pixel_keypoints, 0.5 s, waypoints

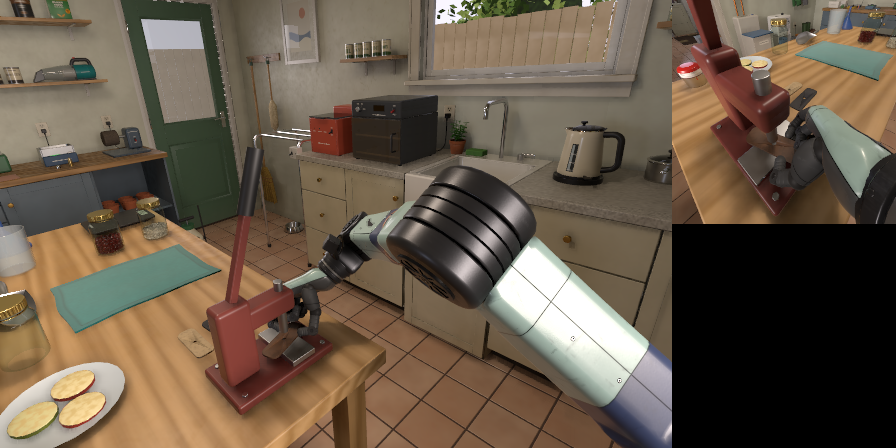R -89 211 697, -16 96 -21, -94 -8 33, 19, tips 17 22 107, 17 69 108, 6 44 67, -10 41 60, -21 40 54. Camera 485, -6 -92 -38

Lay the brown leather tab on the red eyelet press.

R463569497462667496441660499t499495500i499505500m500500500r500500501l500500500
